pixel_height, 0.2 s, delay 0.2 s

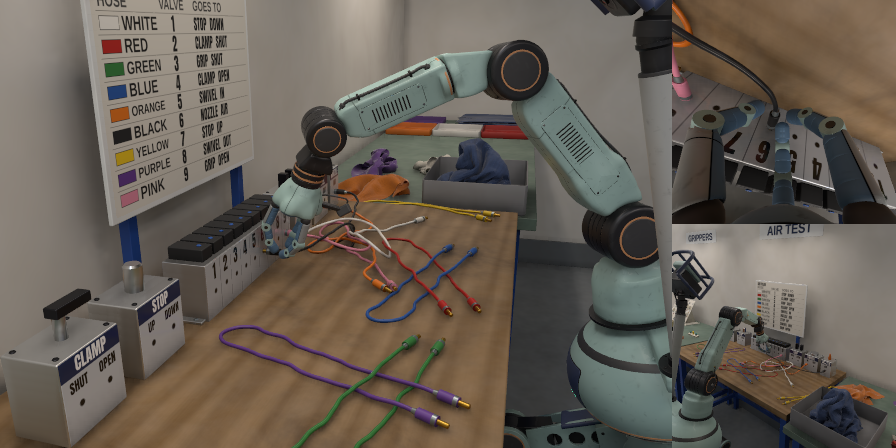R -110 403 1115, -34 93 16, -41 0 -91, 22, tips 0 -34 147, 10 6 147, -11 4 147. Base. Camera 461, 0 30 95, 100 1 0

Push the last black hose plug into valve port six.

R281251051501487504499t500500500i500500500m503501499 B500500500
